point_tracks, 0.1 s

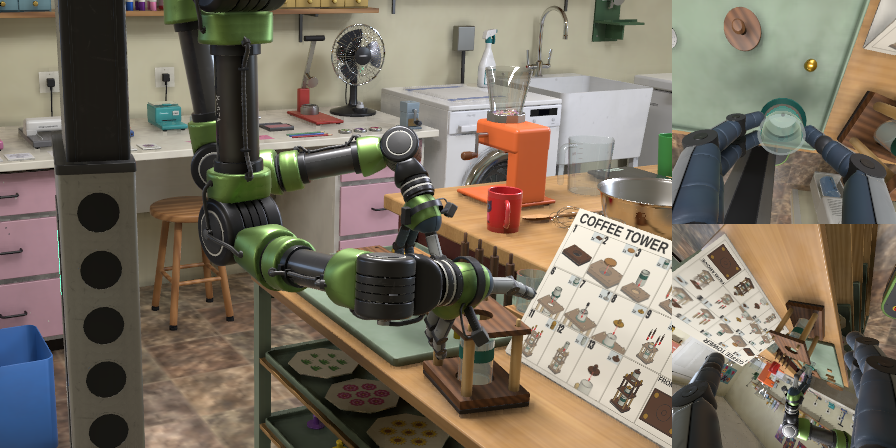R 204 133 1371, 38 42 83, -85 52 12, 126, tips 0 -75 146, 12 74 147, -12 74 147. L 156 93 1838, -2 96 27, 53 24 -82, 40, tips 0 28 145, 12 -29 146, -12 -29 146. Base. Camera 725, 2 -96 -27
0: (457.0, 286.7, 1.272)
1: (525.8, 291.7, 1.362)
2: (435.6, 344.4, 1.380)
3: (0.000, -0.075, 0.146)
4: (0.012, 0.074, 0.147)
5: (-0.012, 0.074, 0.147)
10: (420.6, 210.8, 1.806)
11: (427.4, 277.0, 1.814)
12: (408.5, 268.0, 1.863)
13: (0.000, 0.028, 0.145)
14: (0.012, -0.029, 0.146)
15: (-0.012, -0.029, 0.146)
base: (0.000, 0.000, 0.000)

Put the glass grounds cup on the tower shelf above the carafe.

0: (456.9, 286.6, 1.272)
1: (525.7, 291.6, 1.362)
2: (435.6, 344.4, 1.380)
10: (425.9, 183.4, 1.775)
11: (430.2, 249.8, 1.789)
12: (415.6, 243.4, 1.825)
13: (0.000, 0.014, 0.141)
14: (0.012, -0.017, 0.144)
15: (-0.012, -0.016, 0.143)
